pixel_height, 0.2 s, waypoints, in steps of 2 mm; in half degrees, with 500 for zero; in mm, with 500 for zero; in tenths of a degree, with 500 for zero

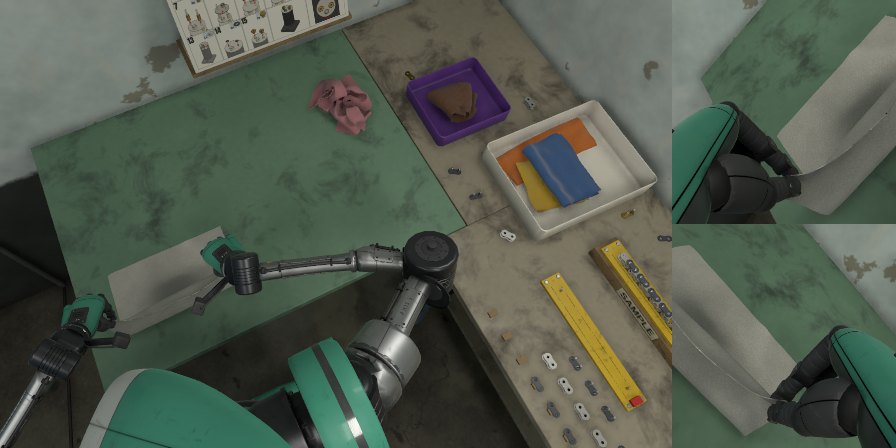R -250 1096 354, -2 100 1, -68 -2 73, 0, tips 13 40 126, 16 52 126, 6 44 67, -10 42 59, -22 40 54. L -480 1094 243, 0 100 2, 17 2 -98, 0, tips 15 -41 126, 17 -53 126, 6 -45 63, -10 -43 56, -22 -41 51. Base. Camera 2042, 0 92 39, 100 0 0

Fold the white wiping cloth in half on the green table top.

R219261475489505490500t502512497i502490497m500500500r500500500l500500500 L107311475485495498501t501485495i502516494m500500500r500500500l500500501 B500500500
